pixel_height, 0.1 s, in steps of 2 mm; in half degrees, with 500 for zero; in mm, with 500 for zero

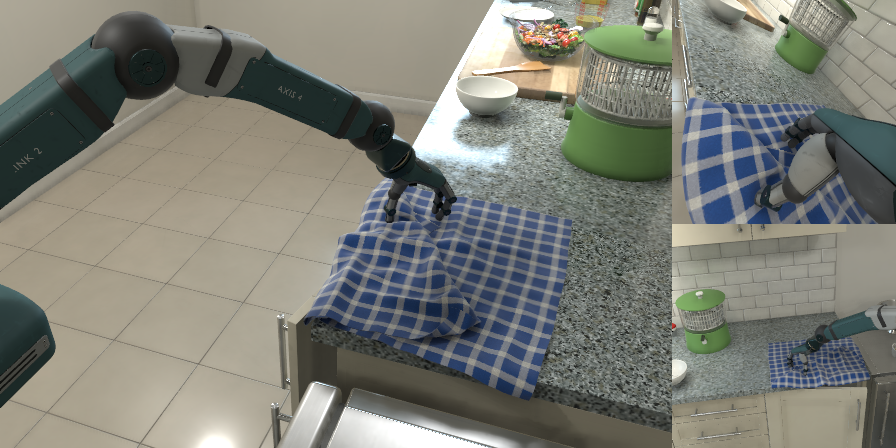R 144 590 937, -6 99 15, 96 2 29, 76, tips 15 1 124, 22 92 125, 4 92 126. Camera 1523, 0 55 84, 100 -1 0

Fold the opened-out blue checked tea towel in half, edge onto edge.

R413212467500500500493t500506500i499495500m500495500
